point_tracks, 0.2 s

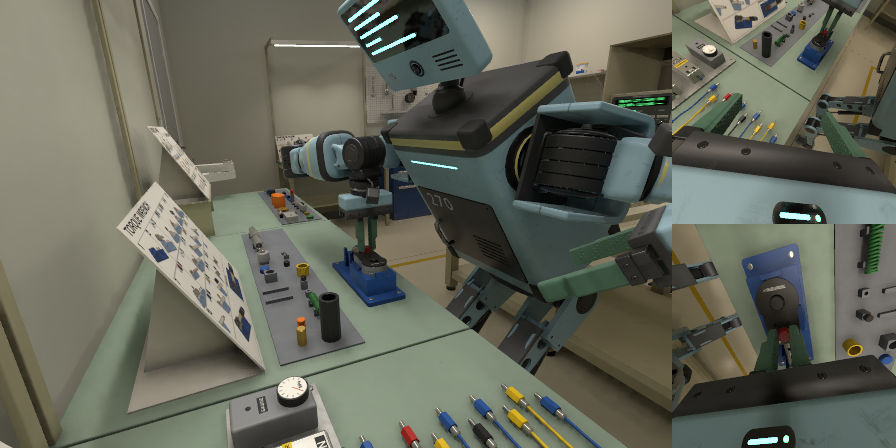R 71 48 786, 5 95 29, -94 15 -30, 16. L 263 52 382, -53 41 74, 72 -23 65, 110. Base. Camera 368, -6 -96 -28
0: (364.1, 192.6, 0.750)
1: (372.8, 242.5, 0.791)
2: (358.5, 245.1, 0.780)
10: (714.9, 225.6, 0.294)
11: (583.9, 252.5, 0.425)
12: (552.0, 290.2, 0.340)
base: (0.000, 0.000, 0.000)

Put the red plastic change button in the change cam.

0: (364.2, 193.5, 0.751)
1: (369.7, 243.9, 0.789)
2: (361.7, 245.3, 0.783)
10: (715.2, 225.8, 0.294)
11: (584.1, 252.6, 0.425)
12: (552.2, 290.4, 0.340)
